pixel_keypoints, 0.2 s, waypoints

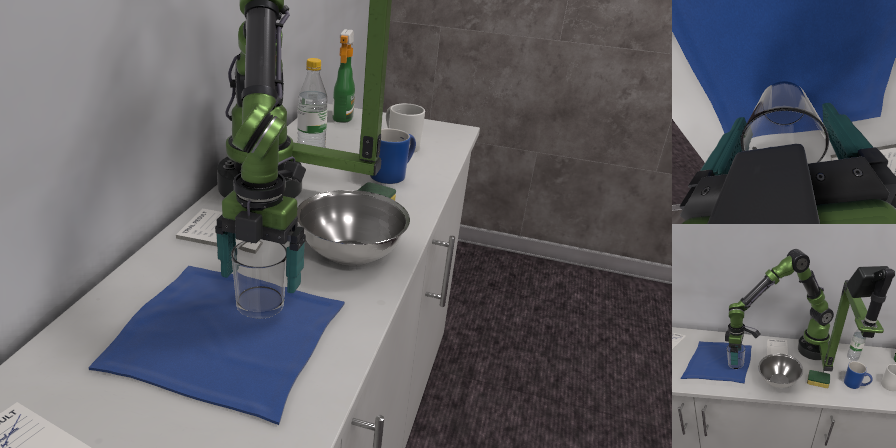R -110 72 983, -4 87 48, -94 -19 27, 94. Camera 1332, 4 -87 -48

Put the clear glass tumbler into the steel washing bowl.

R423463500458584500391560499
